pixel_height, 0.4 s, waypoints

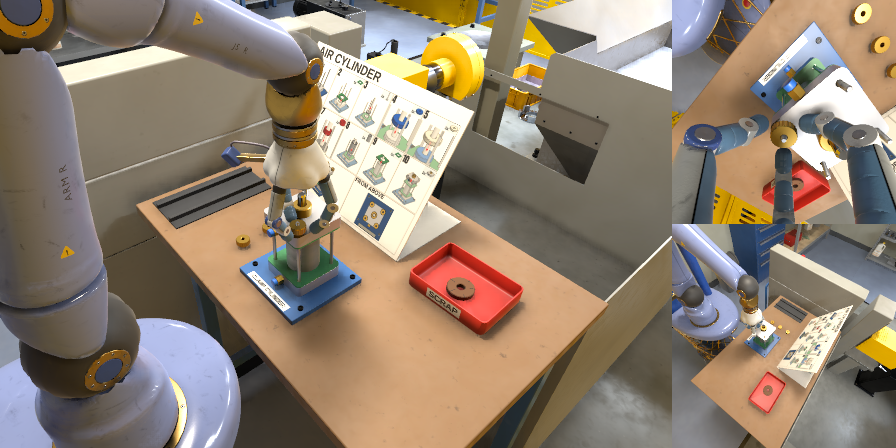R -45 484 586, 0 100 0, 55 0 83, 34, tips 0 -25 146, 22 12 146, -22 12 146. Base. Camera 646, 2 64 77, 100 -3 0

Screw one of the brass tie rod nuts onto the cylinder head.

R297223163500422500501t500500500i500501500m499501500
